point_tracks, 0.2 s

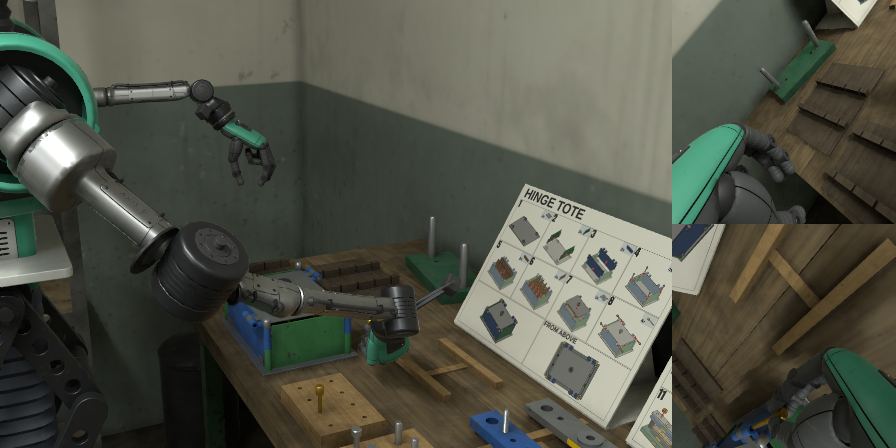R 62 165 1388, -40 -23 89, 33 87 37, 3, tips 15 37 123, 23 53 125, 5 57 125, -11 43 56, -22 41 51. L -190 -99 1821, 0 95 31, -100 0 0, 31, tips 15 -24 124, 23 -70 125, 6 -70 125, -10 -40 66, -21 -39 60. Base. Camera 664, 0 -95 -31
0: (404.8, 345.3, 1.281)
1: (369.3, 314.3, 1.384)
2: (373.5, 325.3, 1.392)
3: (0.015, 0.037, 0.123)
4: (0.023, 0.053, 0.125)
5: (0.005, 0.057, 0.125)
6: (-0.011, 0.043, 0.056)
7: (-0.022, 0.041, 0.051)
10: (248.4, 125.7, 1.784)
11: (238.9, 178.6, 1.821)
12: (261.5, 178.6, 1.821)
13: (0.015, -0.024, 0.124)
14: (0.023, -0.070, 0.125)
15: (0.006, -0.070, 0.125)
16: (-0.010, -0.040, 0.066)
17: (-0.021, -0.039, 0.060)
base: (0.000, 0.000, 0.000)

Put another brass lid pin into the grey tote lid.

0: (403.5, 344.0, 1.284)
1: (368.1, 314.0, 1.387)
2: (371.8, 323.6, 1.394)
3: (0.015, 0.048, 0.120)
4: (0.022, 0.049, 0.123)
5: (0.005, 0.049, 0.121)
7: (-0.021, 0.041, 0.051)
10: (248.4, 125.7, 1.784)
11: (238.9, 178.6, 1.821)
12: (261.4, 178.6, 1.821)
15: (0.006, -0.069, 0.125)
16: (-0.010, -0.041, 0.066)
